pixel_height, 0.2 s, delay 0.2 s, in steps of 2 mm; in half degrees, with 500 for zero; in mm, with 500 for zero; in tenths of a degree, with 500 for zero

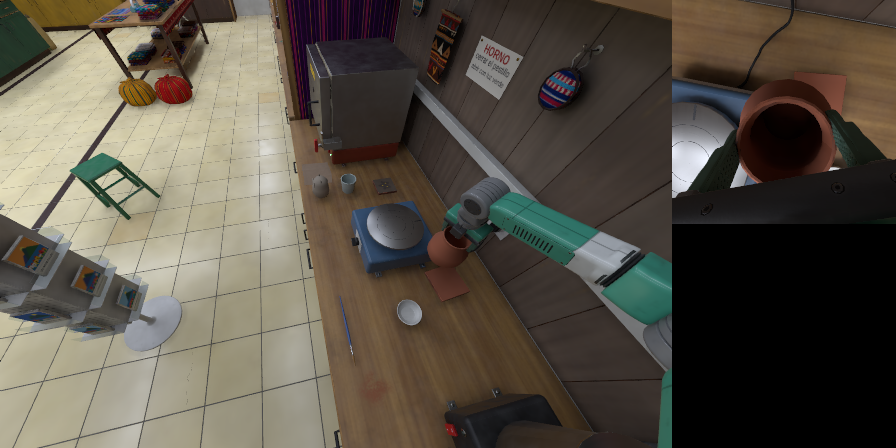R 382 594 381, 20 97 15, 58 0 -81, 84. Base. Camera 1689, 0 81 59, 100 0 0

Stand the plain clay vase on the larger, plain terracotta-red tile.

R465258517499517500481
